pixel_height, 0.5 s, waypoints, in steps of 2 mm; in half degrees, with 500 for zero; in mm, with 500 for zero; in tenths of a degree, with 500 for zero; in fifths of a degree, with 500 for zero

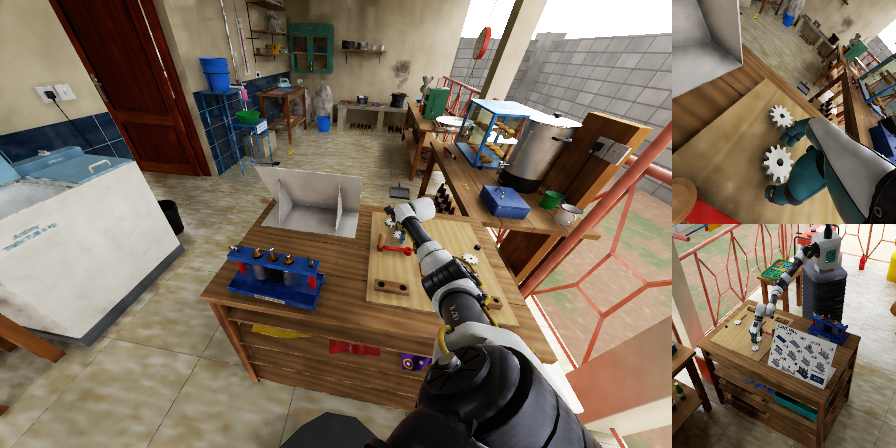R 288 600 709, 0 100 0, 11 0 99, 68, tips 15 5 124, 24 88 125, 7 88 125, -10 40 66, -22 39 59. Base. Head -40 36. Camera 1432, 2 62 79, 100 -3 0

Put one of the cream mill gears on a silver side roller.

R399234414500500500491t500505500i500494500m500495500r500500500l500500500 B500500500
